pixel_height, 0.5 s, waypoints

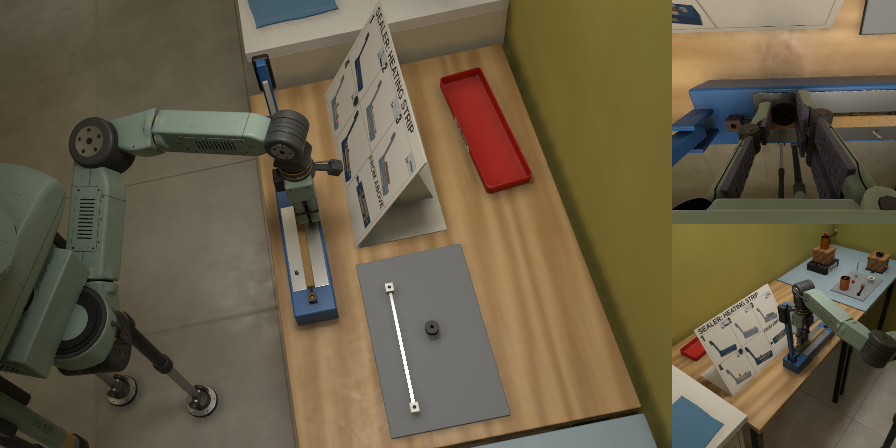R -204 1257 764, 0 100 0, 14 0 -99, 24. Base. Camera 1351, -10 86 50, 99 12 0

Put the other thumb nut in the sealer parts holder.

R308205117500500500476
